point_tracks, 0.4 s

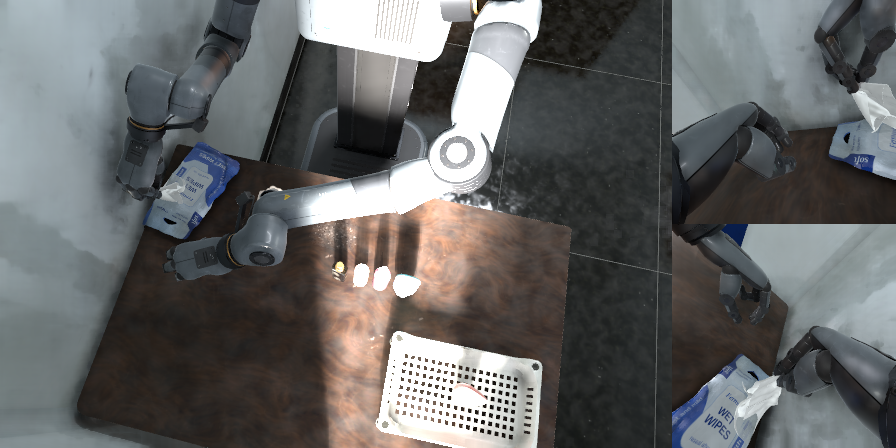R -359 -68 984, -11 33 94, -38 86 -35, 0, tips 13 42 123, 24 52 125, 6 49 126, -13 48 121. L -296 68 986, -40 17 90, 88 -20 43, 14, tips 17 -31 123, 25 -62 124, 6 -63 125, -13 -40 67. Camera 1019, 0 -34 -94
0: (138.4, 161.8, 0.872)
1: (156.8, 184.7, 0.988)
2: (151.7, 193.1, 0.981)
3: (0.013, 0.042, 0.123)
4: (0.024, 0.052, 0.125)
5: (0.006, 0.049, 0.126)
6: (-0.013, 0.048, 0.121)
10: (194.9, 250.1, 0.878)
11: (194.9, 255.2, 0.994)
12: (177.5, 259.2, 0.979)
13: (0.017, -0.031, 0.123)
14: (0.025, -0.062, 0.124)
15: (0.006, -0.063, 0.125)
16: (-0.013, -0.040, 0.067)

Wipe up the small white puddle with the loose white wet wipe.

0: (138.3, 165.9, 0.875)
1: (155.3, 189.8, 0.989)
2: (150.2, 198.1, 0.982)
3: (0.022, 0.076, 0.105)
4: (0.022, 0.028, 0.114)
5: (0.006, 0.037, 0.119)
10: (194.9, 249.9, 0.879)
11: (195.1, 255.0, 0.994)
12: (177.5, 259.1, 0.979)
13: (0.017, -0.031, 0.124)
15: (0.006, -0.062, 0.125)
